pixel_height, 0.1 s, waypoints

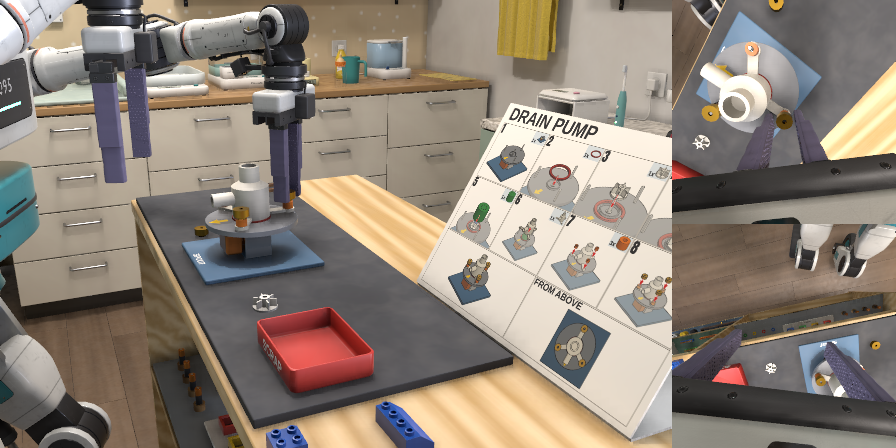R -267 198 854, 0 100 0, -4 0 100, 128. L -80 300 1059, 0 100 0, 38 0 93, 31. Camera 416, 0 32 95, 100 0 0

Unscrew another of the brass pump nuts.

L287191116500499500469
